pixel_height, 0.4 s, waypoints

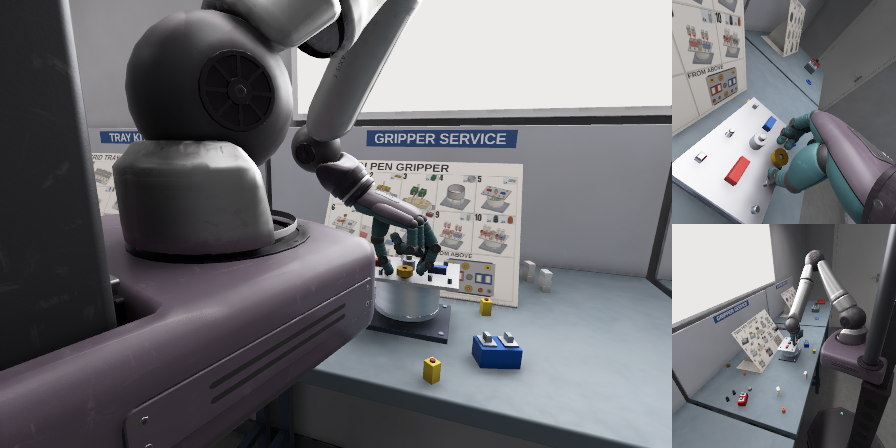R 114 197 543, 15 99 -3, 97 -16 -20, 35, tips 17 20 125, 24 71 125, 6 70 125, -10 40 66, -21 39 58. Base. Camera 311, 0 23 97, 100 -1 0

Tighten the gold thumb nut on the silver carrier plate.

R404263117500397500498t498503499i500500500m500500500r500500500l500500501 B500500500
